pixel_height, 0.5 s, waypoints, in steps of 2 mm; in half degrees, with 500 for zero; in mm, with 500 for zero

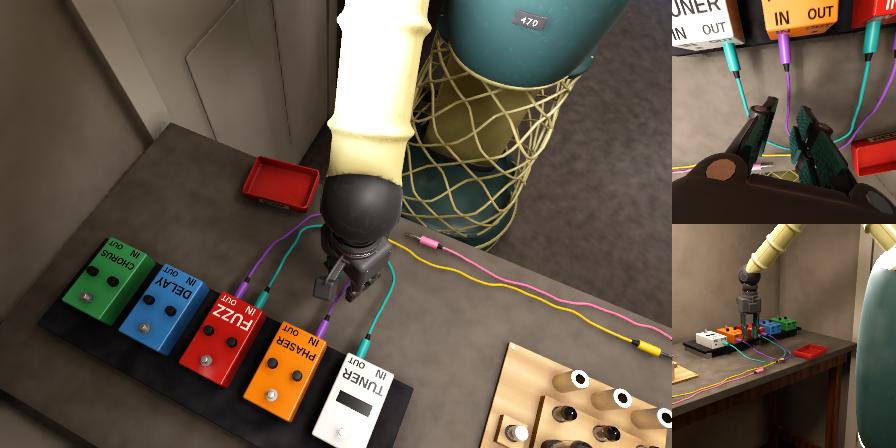R 31 613 222, 0 100 0, -66 0 75, 28. Camera 1575, 1 89 45, 100 -1 0

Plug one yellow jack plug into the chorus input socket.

R366253480500547500500
